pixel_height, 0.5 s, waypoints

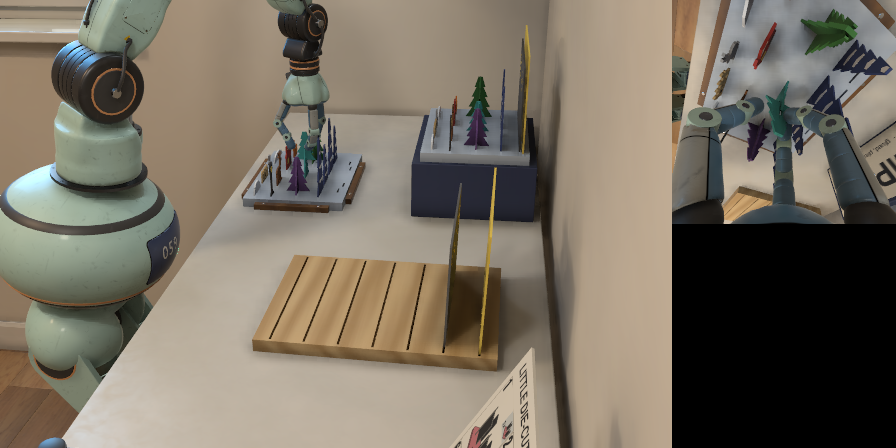R -74 622 1714, 0 100 -1, 99 0 -15, 16, tips 0 -33 146, 7 4 145, -6 4 145. Base. Camera 712, -1 43 90, 100 3 0

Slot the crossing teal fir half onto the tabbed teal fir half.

R307147079500500500506i481499490m519498490 B500500500
